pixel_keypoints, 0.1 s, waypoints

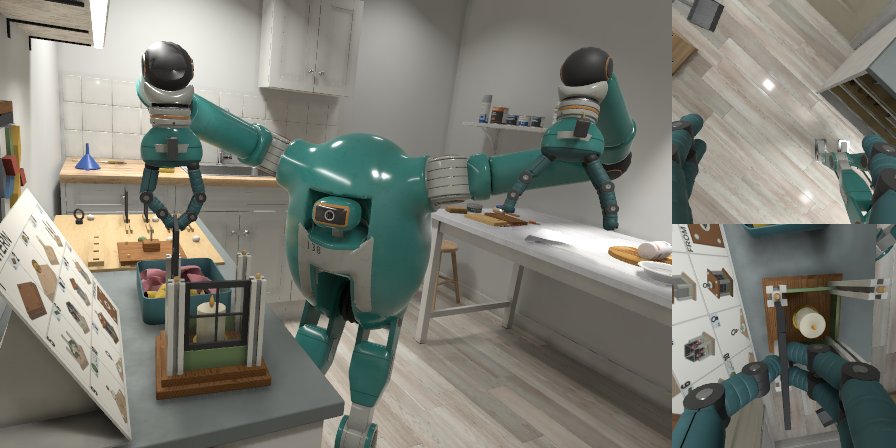R -260 -8 735, -4 97 24, 93 -5 35, 0, tips 0 -9 145, 12 8 146, -12 8 146. L 354 -20 722, -21 98 -5, -91 -18 36, 126, tips 0 75 145, 12 -74 147, -12 -74 147. Base. Camera 451, 10 -97 -23

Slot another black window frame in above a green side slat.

R336424517333533515345532515t500519490i500484493m500483491 L734372499 B500500500
